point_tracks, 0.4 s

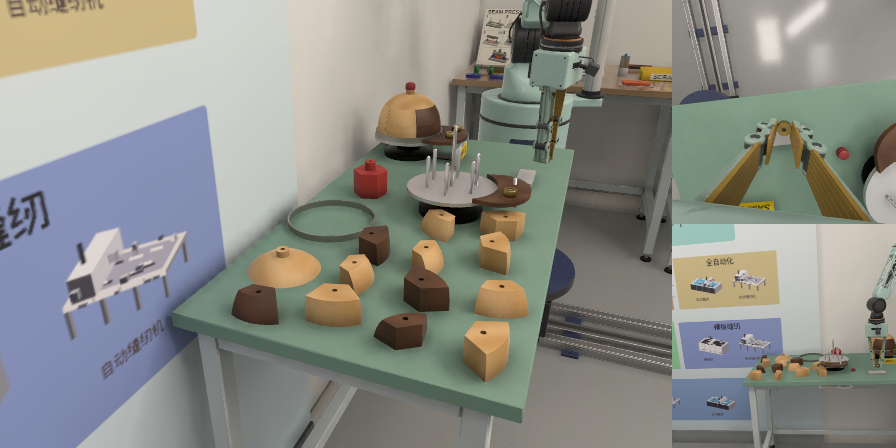R 505 -177 1343, 3 89 46, -63 37 -69, 25. Base. Camera 512, -2 -90 -43
0: (551.4, 100.8, 1.288)
1: (547.3, 147.3, 1.359)
2: (540.3, 152.5, 1.328)
base: (0.000, 0.000, 0.000)

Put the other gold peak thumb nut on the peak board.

0: (544.4, 99.6, 1.239)
1: (535.7, 150.0, 1.298)
2: (537.0, 152.6, 1.280)
